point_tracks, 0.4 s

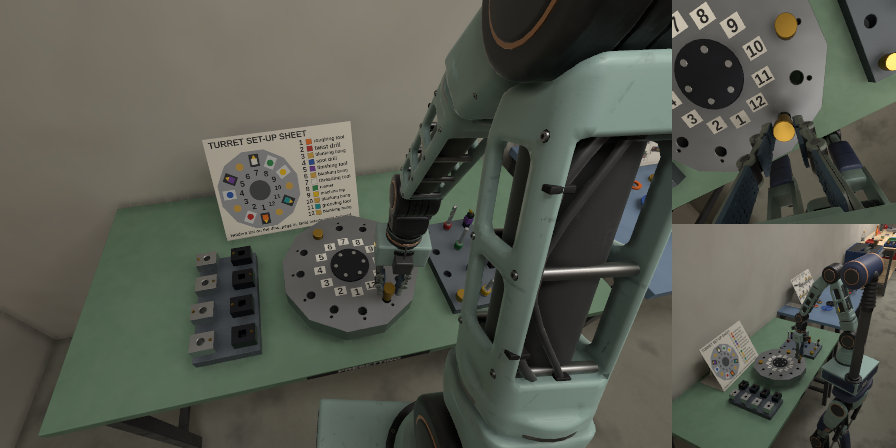R 120 138 691, 0 65 76, 100 3 -2, 28. Base. Camera 724, 0 -65 -76
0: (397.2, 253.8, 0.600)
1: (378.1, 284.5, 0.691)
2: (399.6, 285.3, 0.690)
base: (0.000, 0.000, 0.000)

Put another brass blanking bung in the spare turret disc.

0: (396.4, 258.6, 0.611)
1: (380.2, 288.3, 0.702)
2: (396.5, 288.8, 0.701)
